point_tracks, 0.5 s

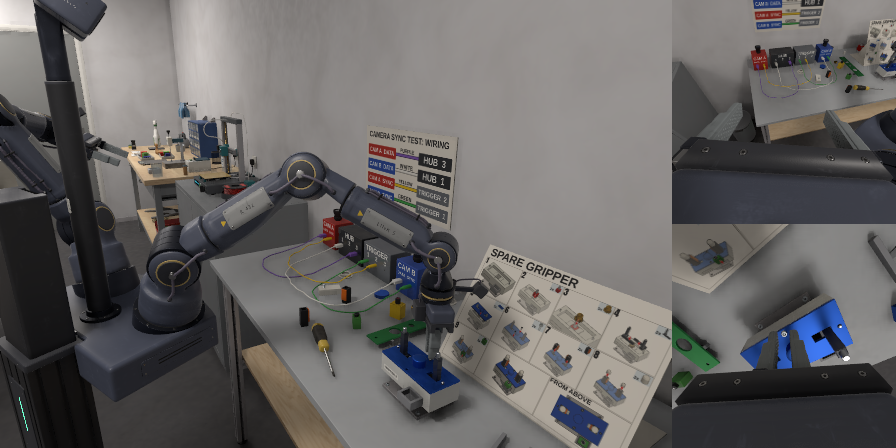R 205 268 925, -1 95 30, 4 30 -95, 15. L -677 -207 1358, 87 35 34, 22 35 -91, 110. Base. Camera 1497, 0 -95 -30
0: (435.4, 298.0, 0.890)
1: (429.0, 344.2, 0.942)
2: (433.1, 353.6, 0.909)
10: (77.6, 140.9, 1.316)
11: (113.8, 161.2, 1.298)
12: (123.5, 152.6, 1.417)
base: (0.000, 0.000, 0.000)

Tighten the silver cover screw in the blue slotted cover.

0: (435.6, 294.3, 0.888)
1: (423.7, 342.9, 0.932)
2: (439.4, 347.9, 0.915)
10: (77.5, 140.9, 1.316)
11: (113.7, 161.2, 1.298)
12: (123.4, 152.6, 1.417)
